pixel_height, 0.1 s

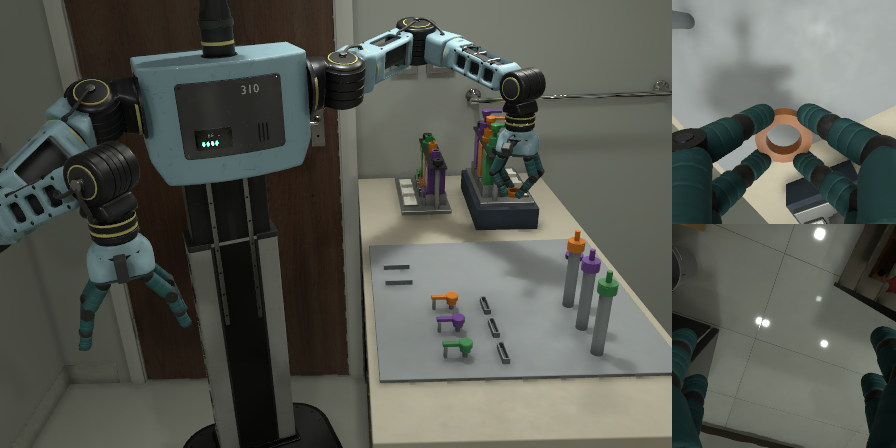R -300 472 711, 0 100 0, 94 0 35, 112, tips 19 -66 131, 19 66 131, -19 66 131, -19 -66 131. L 363 508 1225, 1 100 0, -85 1 53, 14, tips 19 16 130, 19 -14 130, -19 -17 131, -19 15 130. Base. Camera 720, -2 43 90, 100 4 0

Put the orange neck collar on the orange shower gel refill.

R134321247500500500500 L511186216500499501486t499494498i500505498m500509497r500496499
